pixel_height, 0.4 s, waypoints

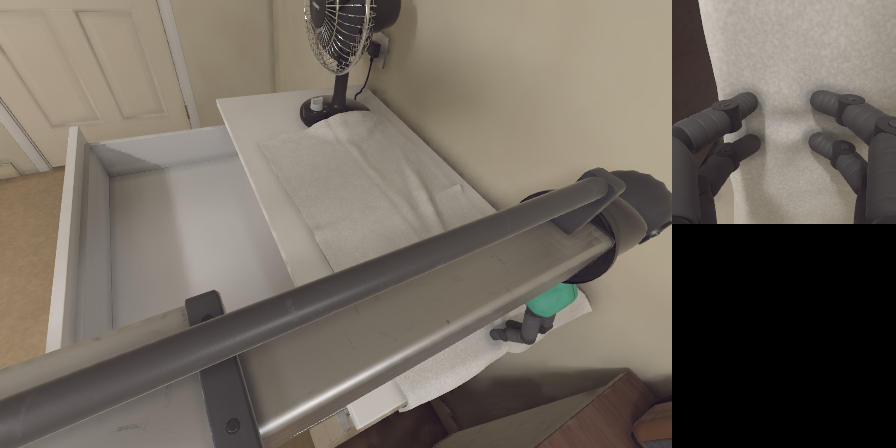R 304 426 208, 0 100 0, -48 0 88, 37, tips 18 -26 147, 18 27 146, -18 27 146, -18 -27 146. Camera 602, 9 75 66, 99 -12 0

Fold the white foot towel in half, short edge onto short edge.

R491312176500500500486t500508500i500493500m500494500r500506500
